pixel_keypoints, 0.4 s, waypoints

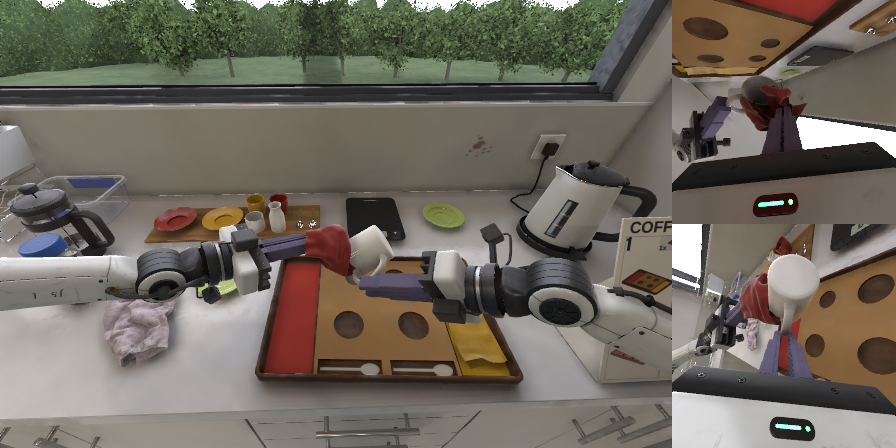R 61 112 470, -76 13 64, 56 62 54, 14. L -39 32 520, 83 -16 54, -54 -53 66, 2. Base. Head -3 39. Camera 527, 0 -78 -63

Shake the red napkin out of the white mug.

R604598498537598520543604504 L422558476480538485484545492 B500500500
